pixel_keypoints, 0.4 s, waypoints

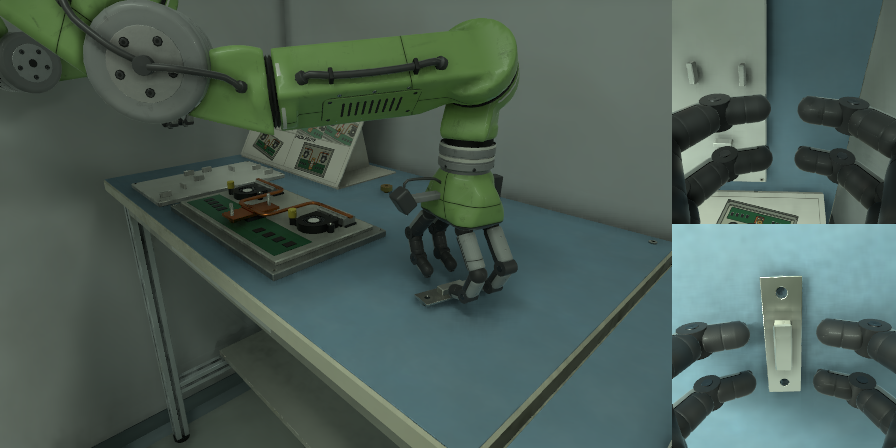R 144 75 534, 1 92 39, -41 -35 84, 38, tips 18 -27 130, 18 27 130, -18 27 130, -18 -27 130. L -377 -227 1012, 1 92 39, -66 -28 69, 15, tips 18 15 130, 18 -16 131, -18 -15 130, -18 15 130. Base. Camera 283, -1 -92 -39

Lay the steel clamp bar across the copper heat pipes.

R623471511630622507598587513t500500500i500500500m500500500r500500500 L332275500336354502344357498t500500500i500500500m500499500r500500500 B500500500
